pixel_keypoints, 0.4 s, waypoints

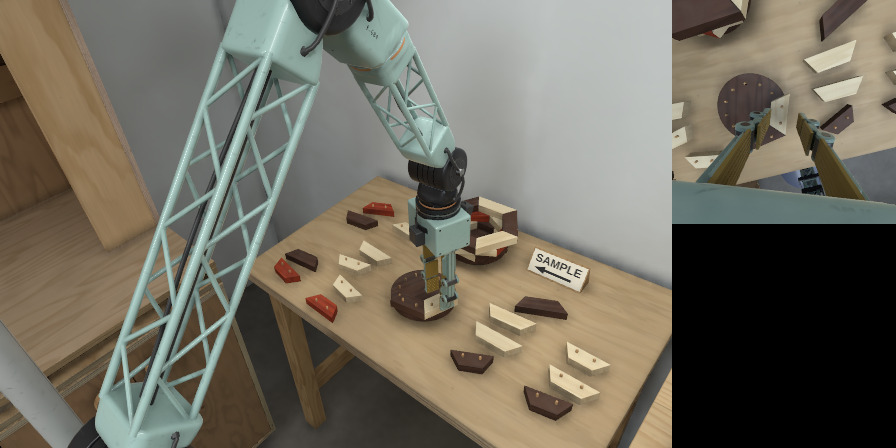R 239 156 1133, 13 79 59, 37 52 -77, 53. Base. Camera 927, -13 -79 -60

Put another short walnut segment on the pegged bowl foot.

R623575425618617432624656427 B500500500
